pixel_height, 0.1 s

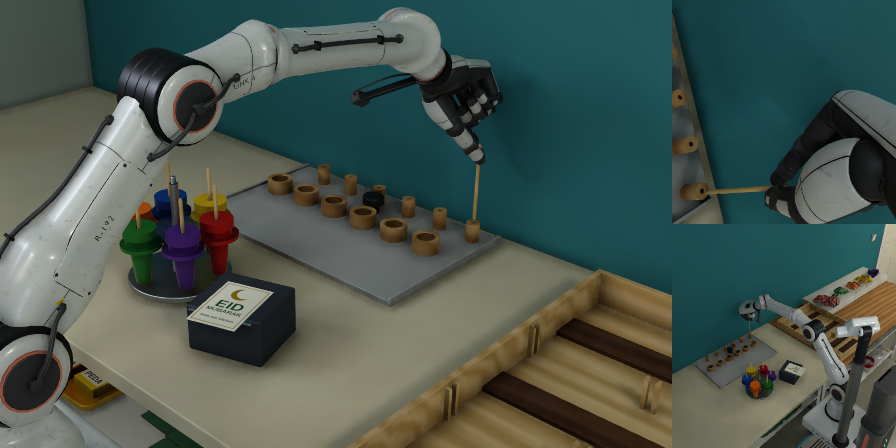R 237 598 1503, 51 86 -1, 17 -8 98, 0, tips 21 52 177, 24 74 179, 9 62 96, -14 57 86, -30 57 77. Base. Camera 779, 0 44 90, 100 0 0

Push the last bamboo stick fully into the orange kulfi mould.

R475146184500500500501t501507498i500496499m500501499r499502498l500501499 B500500500
